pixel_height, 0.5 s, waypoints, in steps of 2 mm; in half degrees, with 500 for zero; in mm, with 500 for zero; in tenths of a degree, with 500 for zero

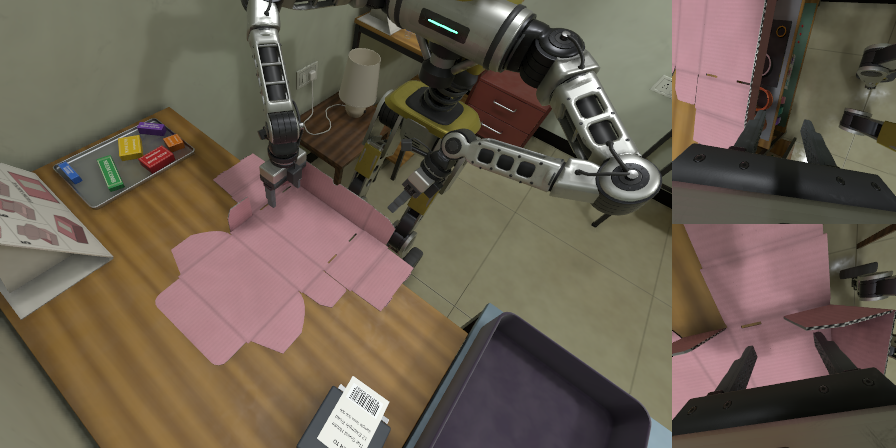R -62 674 562, 0 100 0, 62 0 78, 80. L 229 648 530, -41 91 -9, 59 34 74, 50. Base. Camera 1500, 9 82 57, 99 -11 0

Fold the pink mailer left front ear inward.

R284197396500500500500 L392214407500500500500
